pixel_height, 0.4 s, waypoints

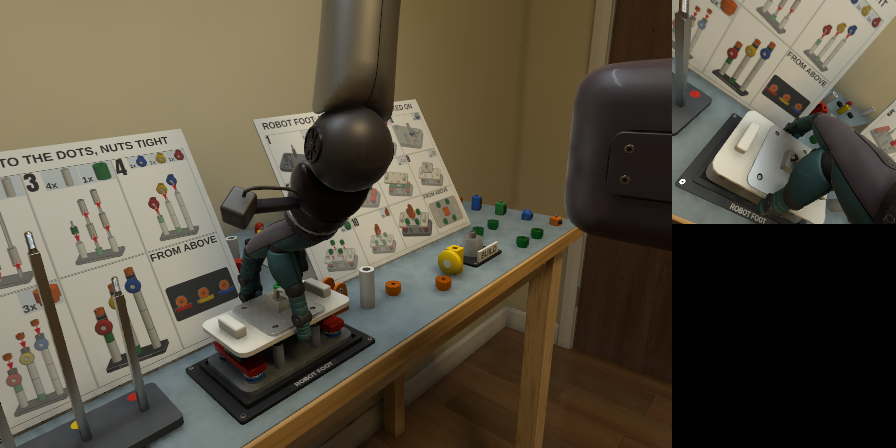R -85 267 479, -3 100 1, -68 -3 74, 88, tips 16 -5 125, 24 99 125, 6 98 125, -10 43 56, -22 42 51. Base. Camera 329, -2 31 95, 100 6 0

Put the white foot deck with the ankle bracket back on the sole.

R277314060499500501485t501533501i499482502m500483500r500500500l501499501 B500500500
